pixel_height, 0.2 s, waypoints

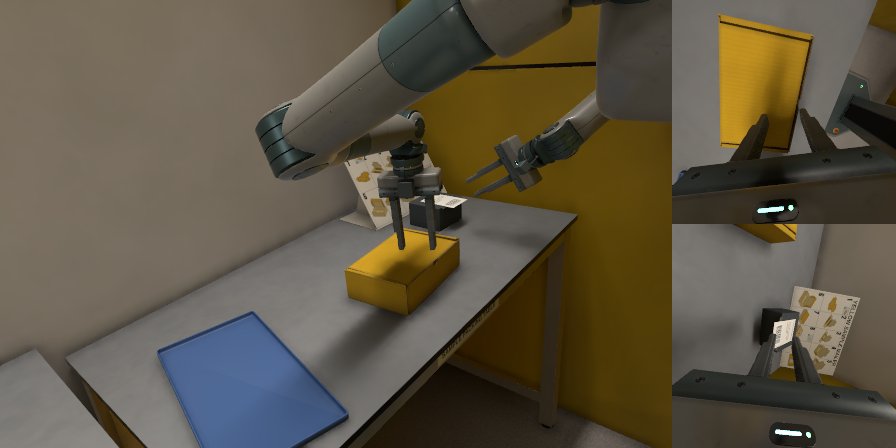R 327 439 1222, -59 54 60, -39 -84 38, 30. L 127 463 957, 5 100 -3, 94 -6 -35, 59. Base. Camera 584, -5 38 92, 99 12 0

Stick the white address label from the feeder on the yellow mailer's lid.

R474185145 L401245126499461502492 B500500500
